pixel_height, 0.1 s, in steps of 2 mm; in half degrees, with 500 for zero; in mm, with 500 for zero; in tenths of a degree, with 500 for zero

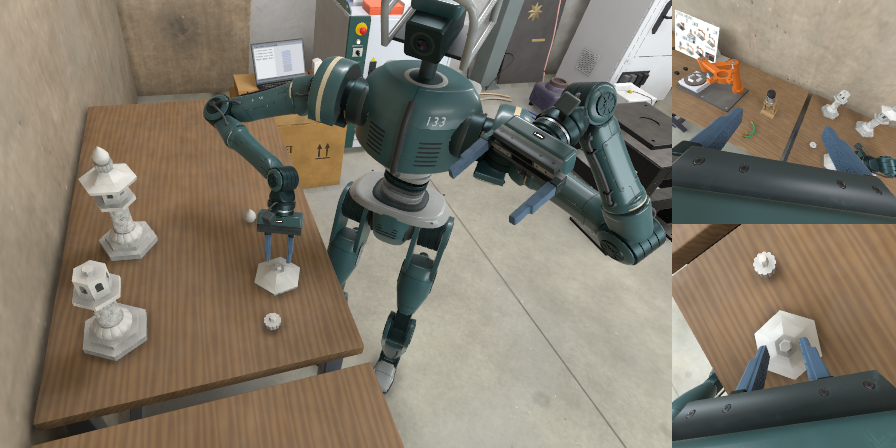R -69 845 752, -1 91 -41, -100 1 4, 43. L 260 384 498, -72 50 -49, -56 0 83, 110. Base. Camera 1770, 7 69 72, 100 -10 0

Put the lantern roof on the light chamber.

R277261454501500500500 L484190693
